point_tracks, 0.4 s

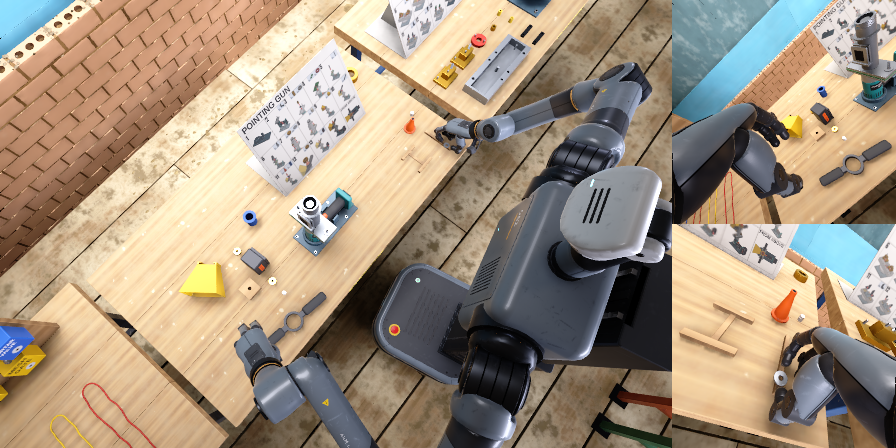R 386 -277 1438, -9 39 92, -64 -73 25, 18, tips 17 22 108, 26 70 109, 6 44 75, -13 40 67. L -159 271 930, 0 30 96, 67 71 -22, 54, tips 17 -12 123, 27 -82 125, 6 -82 125, -13 -41 67. Base. Camera 1302, 0 -29 -96
0: (458.4, 122.2, 1.328)
1: (449.9, 147.1, 1.433)
2: (442.1, 139.7, 1.442)
3: (0.017, 0.022, 0.108)
4: (0.026, 0.070, 0.109)
5: (0.006, 0.044, 0.075)
6: (-0.013, 0.040, 0.067)
10: (254.5, 342.5, 0.815)
11: (274.9, 356.4, 0.922)
12: (254.1, 331.0, 0.938)
13: (0.017, -0.012, 0.123)
14: (0.027, -0.082, 0.125)
15: (0.006, -0.082, 0.125)
16: (-0.013, -0.041, 0.067)
base: (0.000, 0.000, 0.000)

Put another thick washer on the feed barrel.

0: (458.4, 122.2, 1.328)
1: (449.0, 146.3, 1.434)
2: (443.0, 140.5, 1.442)
3: (0.017, 0.027, 0.108)
4: (0.026, 0.062, 0.109)
5: (0.006, 0.044, 0.074)
6: (-0.013, 0.040, 0.066)
10: (254.4, 342.6, 0.815)
11: (274.9, 356.4, 0.922)
12: (254.1, 331.1, 0.938)
15: (0.006, -0.081, 0.125)
16: (-0.013, -0.041, 0.066)
